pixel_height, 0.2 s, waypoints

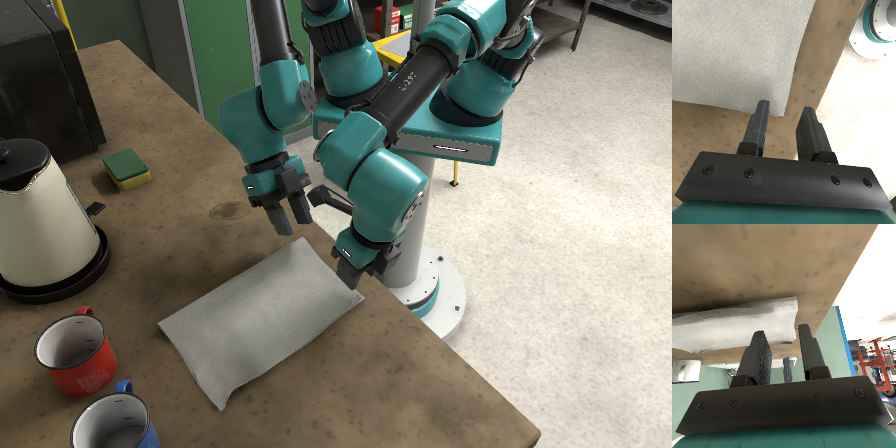R -71 619 677, 35 85 -40, 73 3 68, 33. L 35 622 571, -19 97 15, 73 4 68, 33. Camera 679, 0 68 74, 100 0 0

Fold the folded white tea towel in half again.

R296227049500502500500 L354273045500502500500
